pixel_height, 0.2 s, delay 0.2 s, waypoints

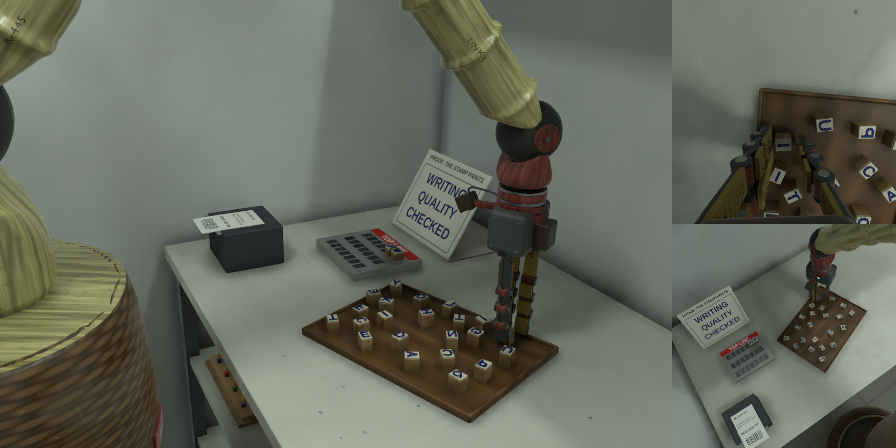R 242 492 856, -1 100 0, -60 -1 -80, 28. Base. Camera 531, 0 37 93, 100 0 0

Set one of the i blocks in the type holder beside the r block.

R508321039500501500481 B501501500
